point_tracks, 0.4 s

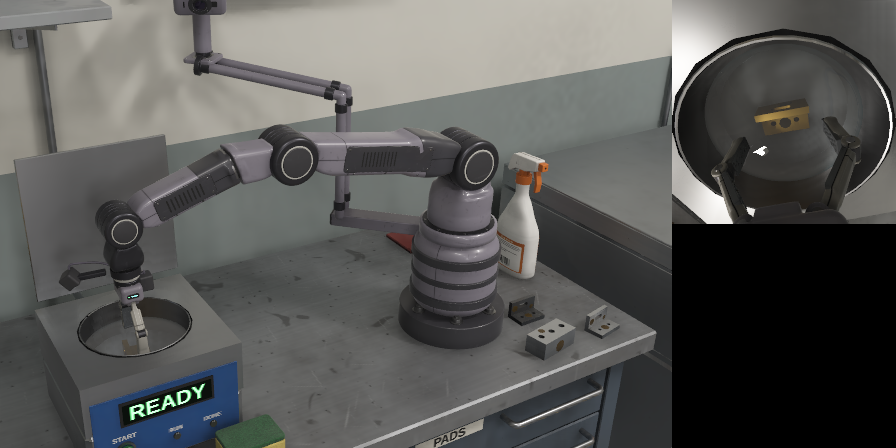R -317 178 1398, 2 90 45, -46 -39 80, 78. Camera 919, 1 -90 -43
0: (124.8, 269.7, 1.344)
1: (143.1, 351.3, 1.359)
2: (126.2, 321.0, 1.437)

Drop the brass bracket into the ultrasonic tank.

0: (126.2, 255.2, 1.336)
1: (144.4, 338.1, 1.349)
2: (126.8, 307.6, 1.429)
